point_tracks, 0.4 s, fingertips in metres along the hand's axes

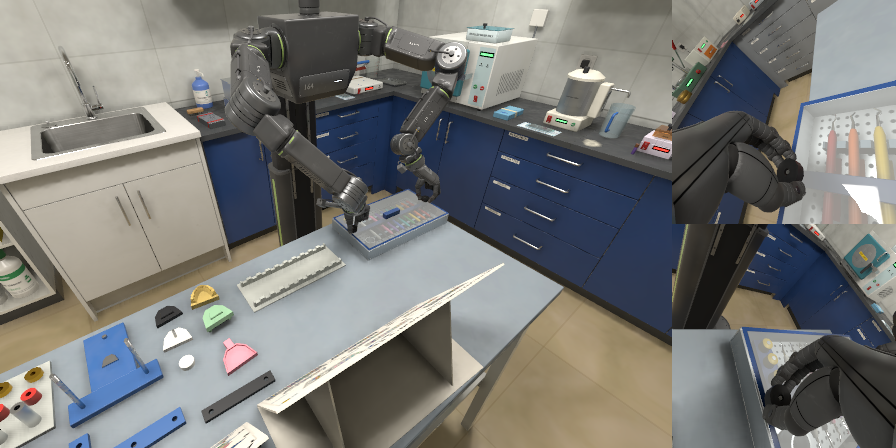R 48 9 976, 0 80 59, 27 -57 77, 18, tips 13 22 104, 20 52 105, 5 55 105, -8 34 52, -17 33 47. L 305 -89 1109, 0 80 60, -96 -17 22, 20, tips 13 -22 104, 20 -54 105, 5 -55 105, -8 -34 54, -18 -33 49. Base. Camera 647, 0 -80 -60
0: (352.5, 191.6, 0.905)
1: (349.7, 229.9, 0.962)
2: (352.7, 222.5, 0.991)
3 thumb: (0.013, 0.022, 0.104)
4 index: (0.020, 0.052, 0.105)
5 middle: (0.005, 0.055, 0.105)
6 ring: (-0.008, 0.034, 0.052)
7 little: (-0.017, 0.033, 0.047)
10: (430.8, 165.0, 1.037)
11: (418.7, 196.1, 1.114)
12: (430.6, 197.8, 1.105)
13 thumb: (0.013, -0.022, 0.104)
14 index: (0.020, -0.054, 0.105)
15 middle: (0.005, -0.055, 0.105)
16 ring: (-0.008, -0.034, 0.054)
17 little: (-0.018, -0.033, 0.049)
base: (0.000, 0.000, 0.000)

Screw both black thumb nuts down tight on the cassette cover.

0: (353.1, 191.7, 0.906)
1: (348.3, 227.1, 0.974)
2: (355.3, 225.3, 0.981)
3 thumb: (0.015, 0.044, 0.097)
4 index: (0.018, 0.041, 0.101)
5 middle: (0.005, 0.044, 0.101)
6 ring: (-0.008, 0.034, 0.049)
7 little: (-0.017, 0.033, 0.045)
10: (430.9, 165.0, 1.037)
11: (422.5, 195.2, 1.118)
12: (426.7, 198.7, 1.101)
13 thumb: (0.014, -0.039, 0.099)
14 index: (0.019, -0.046, 0.103)
15 middle: (0.005, -0.047, 0.101)
16 ring: (-0.008, -0.034, 0.051)
17 little: (-0.017, -0.033, 0.046)
